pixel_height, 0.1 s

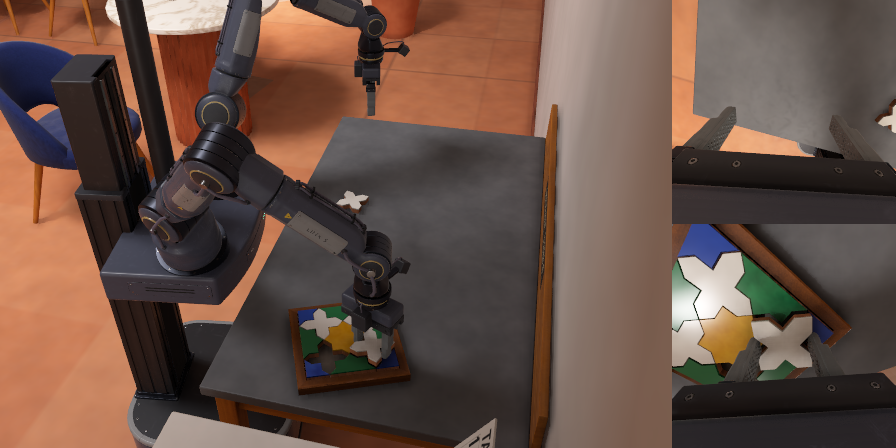R 42 994 908, 0 100 0, 80 0 -60, 55. L 72 881 1696, 1 100 1, -4 1 -100, 110. Base. Camera 1044, -2 61 79, 100 3 0

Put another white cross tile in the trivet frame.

R371343048500500500489 L370100163500500500499 B500500500
